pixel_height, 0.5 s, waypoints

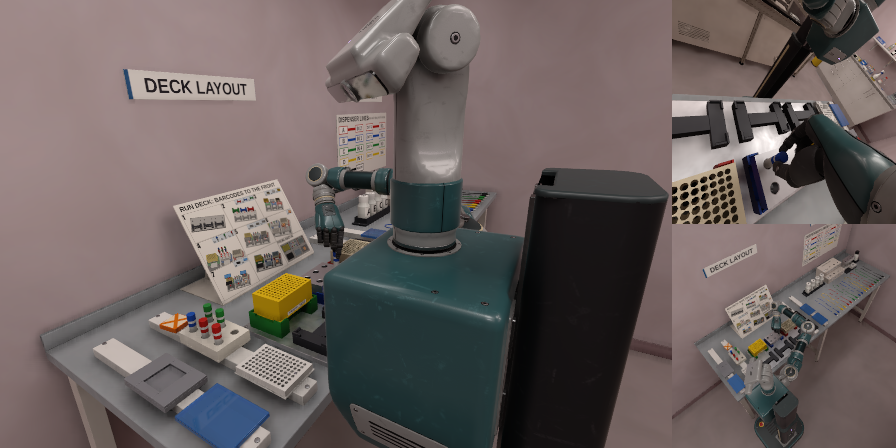R -13 375 915, 1 100 0, 21 0 -98, 4, tips 15 34 124, 16 62 125, 7 45 65, -10 42 57, -22 41 52. Base. Camera 489, -1 30 95, 100 4 0

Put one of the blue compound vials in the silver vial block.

R336256101500500500496t500506499i501494498m500500500r500500499l500500500 B500500500
